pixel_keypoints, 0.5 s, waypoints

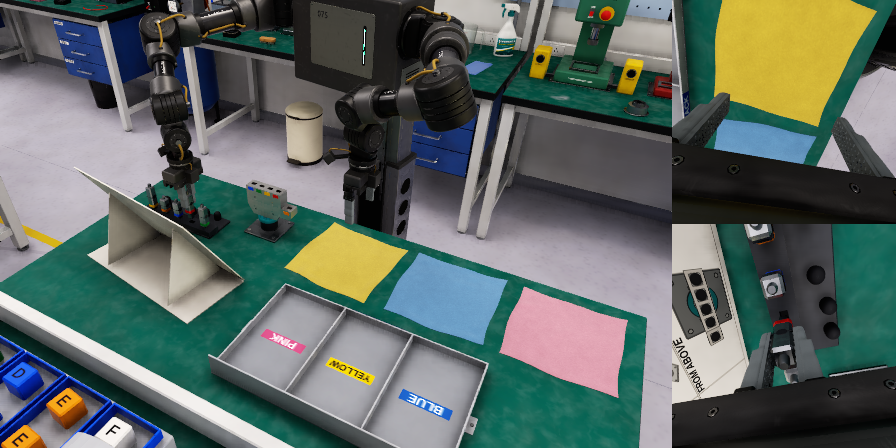R -427 -66 1481, -1 81 59, 47 -51 72, 21. L 61 -43 1317, -2 81 59, 47 -52 72, 110. Base. Camera 924, 1 -81 -59

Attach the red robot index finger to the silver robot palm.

R345355452350418460354412450 L525413500
